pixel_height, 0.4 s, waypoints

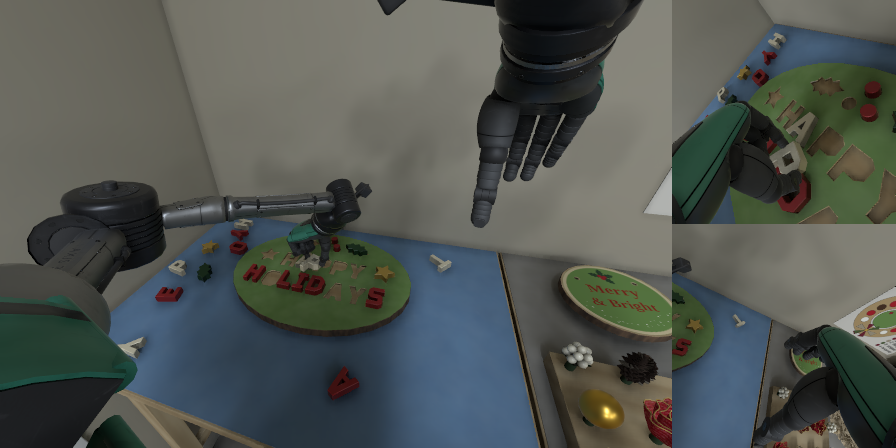R 157 141 271, 0 100 0, 55 0 84, 96, tips 15 -12 123, 21 106 124, 4 106 125, -13 107 122, -28 104 102. L -72 445 533, 0 100 1, 80 0 -60, 18, tips 15 -24 124, 15 -68 125, 6 -45 63, -10 -42 56, -22 -42 51. Base. Head 33 29. Camera 521, -2 55 84, 100 4 0

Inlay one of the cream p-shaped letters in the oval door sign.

R491188381500500500500 L337251064499462501485t501482495i502518495m500500500r500500500l501501500 B500500500
